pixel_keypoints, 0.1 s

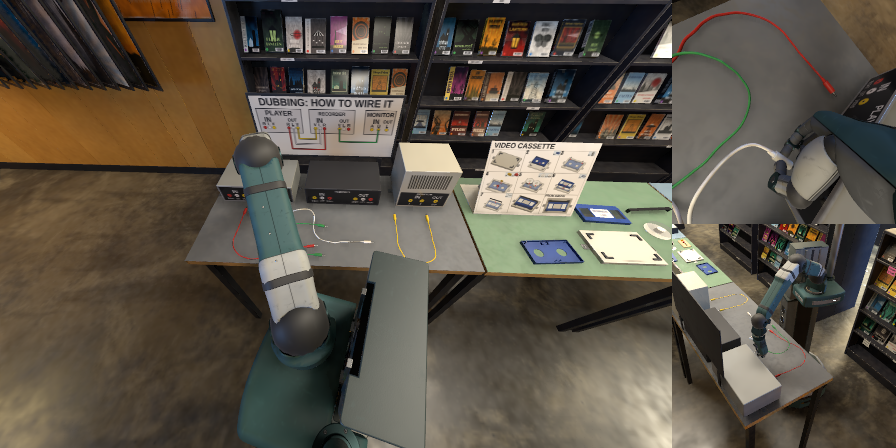R -225 -85 973, 60 48 63, -80 40 45, 1, tips 19 34 106, 19 56 108, 6 45 63. Base. Head -75 52. Camera 750, 0 -62 -78

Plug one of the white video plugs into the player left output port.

R422445504445469505444471500t500504499i501495497m500500500 B500500500 E501500
